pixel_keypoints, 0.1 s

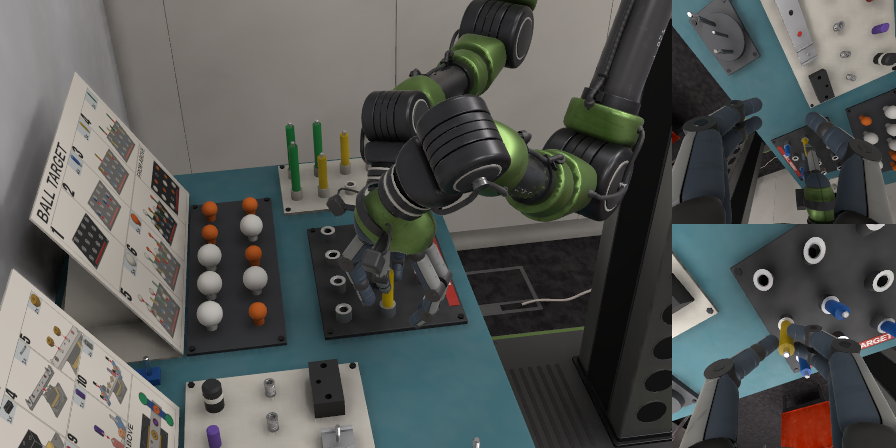R 73 77 1201, 4 81 59, 24 -58 78, 10, tips 0 -14 144, 12 12 146, -12 14 146. L 67 89 958, 4 81 59, -90 -23 37, 48, tips 0 33 146, 12 -32 147, -12 -32 147. Base. Camera 843, -4 -81 -59

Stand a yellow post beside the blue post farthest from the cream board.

R548458491546575487551548495t500493501i500510500m500508500 L557487500528601501586627499t500500500i500500500m500500500 B500500500
